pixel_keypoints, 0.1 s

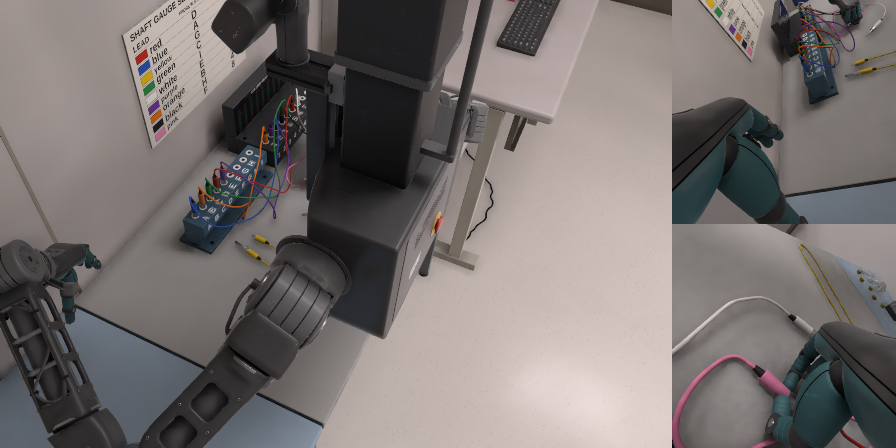R -47 -110 1612, -20 65 74, 5 76 -65, 1, tips 20 35 105, 18 58 108, 6 45 63, -10 44 55. L -457 118 1096, -3 65 76, -10 75 -65, 96, tips 15 12 123, 21 -106 124, 4 -106 125, -13 -107 122. Base. Camera 1148, 3 -65 -76

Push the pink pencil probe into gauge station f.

R490389502481433503482444500t500495502i499504501m500500500 L227534500
